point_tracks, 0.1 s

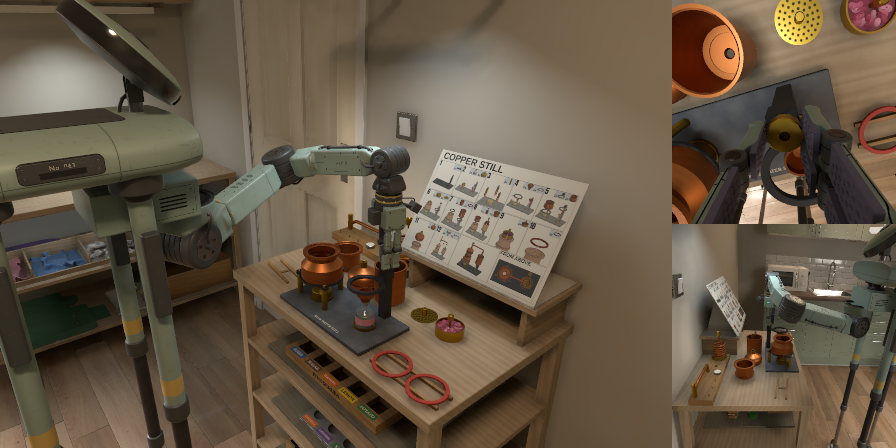R 125 85 1206, 1 92 39, 36 36 -86, 28. Base. Camera 715, 0 -93 -38
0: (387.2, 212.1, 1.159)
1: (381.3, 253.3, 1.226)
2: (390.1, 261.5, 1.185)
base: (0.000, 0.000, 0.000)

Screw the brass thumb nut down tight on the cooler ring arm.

0: (387.5, 212.1, 1.159)
1: (382.9, 254.2, 1.222)
2: (389.0, 260.8, 1.189)
